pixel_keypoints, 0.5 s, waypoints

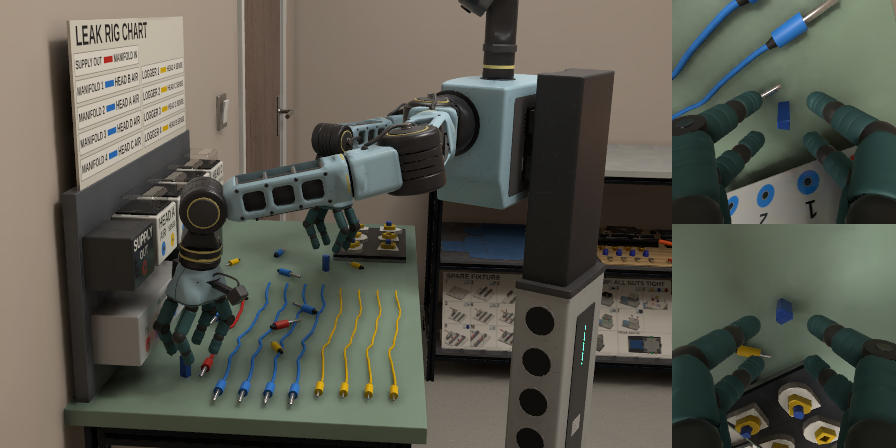R -10 40 1754, -2 97 25, -81 -16 56, 34, tips 19 -25 131, 19 25 131, -19 25 131, -19 -25 131. L -211 180 1220, -12 93 34, -62 19 -76, 32, tips 19 25 131, 19 -24 132, -19 -24 131, -19 24 131. Base. Camera 542, 2 -97 -25

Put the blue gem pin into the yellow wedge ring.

R495453503503538505486532501t500505500i500494500m500495500r500505500 L363569500343689499371671502t500500500i500500500m500501499r500500500 B500500500
